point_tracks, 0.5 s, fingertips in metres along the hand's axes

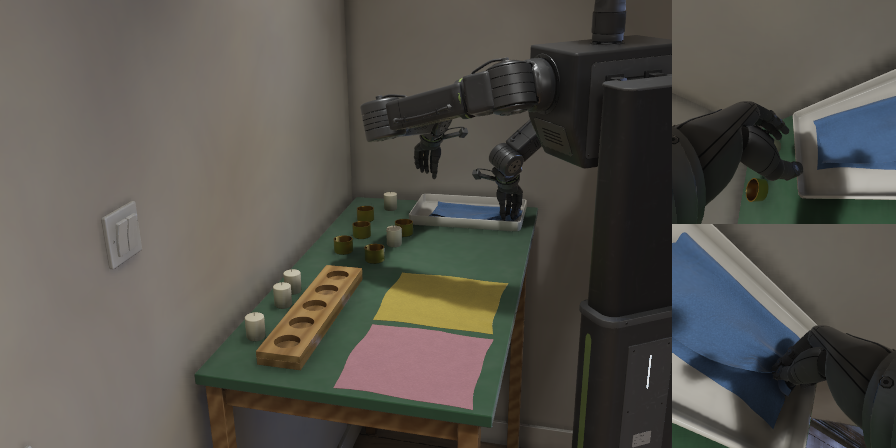R 471 -24 2107, 1 97 25, 36 -24 90, 0, tips 12 36 105, 18 40 105, 4 39 106, -11 38 102, -23 40 92. L 271 -146 2105, 5 94 35, 9 34 -93, 42, tips 12 -12 104, 18 -67 105, 3 -67 105, -11 -67 102, -23 -69 92. Base. Camera 749, -5 -94 -35
0: (504.8, 172.5, 2.076)
1: (502.1, 215.4, 2.098)
2: (503.2, 213.7, 2.116)
3 thumb: (0.012, 0.036, 0.105)
4 index: (0.018, 0.040, 0.105)
5 middle: (0.004, 0.039, 0.106)
6 ring: (-0.011, 0.038, 0.102)
7 little: (-0.023, 0.040, 0.092)
10: (431.3, 129.2, 2.063)
11: (433.7, 174.2, 2.076)
12: (429.1, 168.0, 2.134)
13 thumb: (0.012, -0.012, 0.104)
14 index: (0.018, -0.067, 0.105)
15 middle: (0.003, -0.067, 0.105)
16 ring: (-0.011, -0.067, 0.102)
17 little: (-0.023, -0.069, 0.092)
base: (0.000, 0.000, 0.000)

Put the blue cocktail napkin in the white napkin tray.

0: (503.1, 163.4, 2.061)
1: (501.1, 206.4, 2.087)
2: (502.1, 204.5, 2.105)
3 thumb: (0.017, 0.070, 0.086)
4 index: (0.015, 0.021, 0.095)
5 middle: (0.004, 0.031, 0.101)
10: (431.2, 129.2, 2.063)
11: (433.6, 174.2, 2.076)
12: (429.0, 168.0, 2.134)
16 ring: (-0.010, -0.067, 0.102)
